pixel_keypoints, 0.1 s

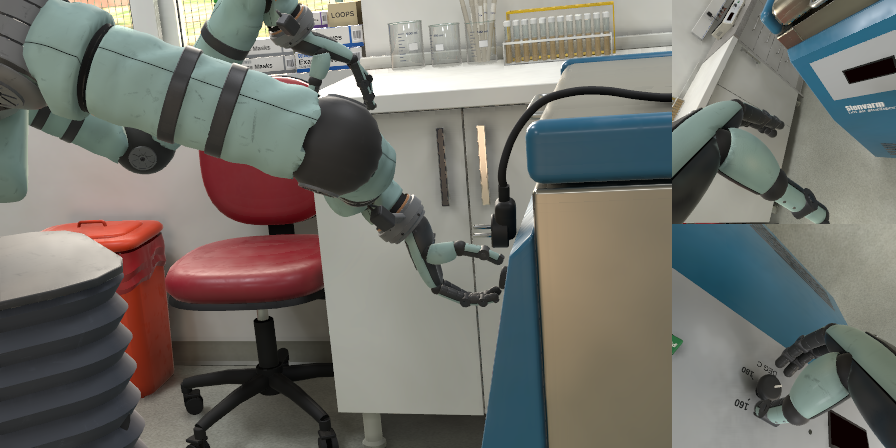R 187 64 1210, 96 15 -23, -1 86 52, 39, tips 13 13 105, 18 65 106, 4 64 105. L 5 -161 1394, 10 97 24, -87 20 -46, 81, tips 13 10 103, 18 -89 104, 3 -89 105. Camera 1147, -10 -97 -24

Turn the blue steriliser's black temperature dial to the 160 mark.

R563555499662552501657604497t500504500i500494500m500495500 L494195500471334500533318500
